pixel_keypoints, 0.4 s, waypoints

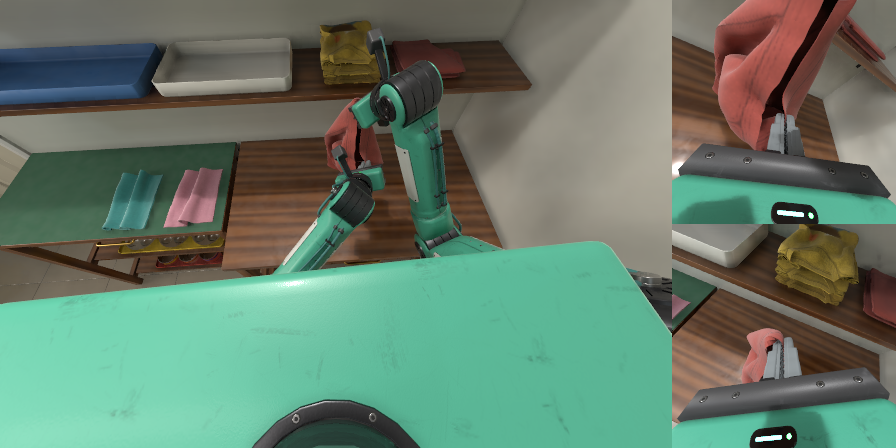R 63 -281 530, -25 -40 88, 81 -59 -4, 3. L 83 -161 620, 25 -58 78, 92 -11 -37, 2. Base. Camera 1526, 0 -45 -89

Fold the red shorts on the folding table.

R547315499522325499528319499 L522441498532411501527412496 B500500500
